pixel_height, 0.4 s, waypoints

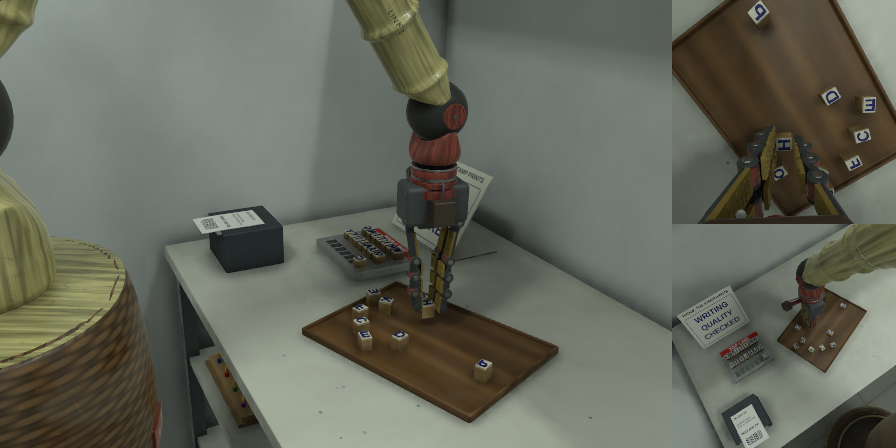R 134 477 911, 0 100 0, -97 0 -24, 19. Base. Camera 531, 0 37 93, 100 0 0

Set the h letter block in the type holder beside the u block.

R406250104500495501490 B500500500
